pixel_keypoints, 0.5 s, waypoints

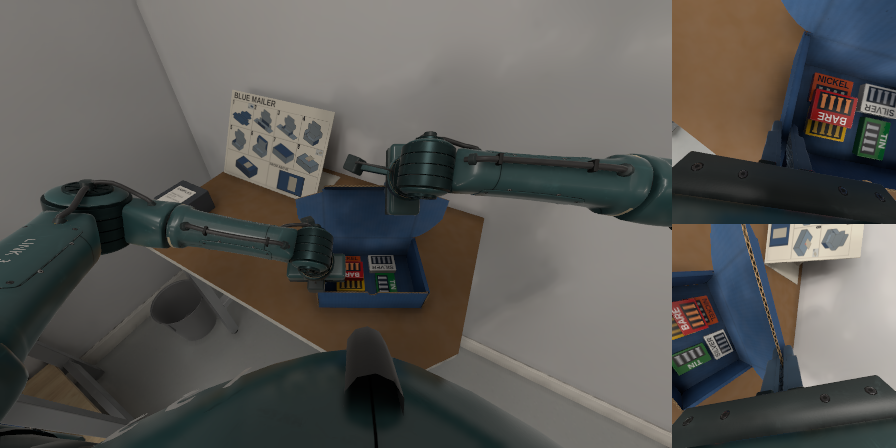R 110 -74 512, 1 -4 100, 1 -100 -4, 2. L -38 128 589, 0 42 91, 100 1 0, 9. Base. Camera 574, 0 -70 -71

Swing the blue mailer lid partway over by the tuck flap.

R561520597551467535553458518 L479561503487582503479582502 B500500500
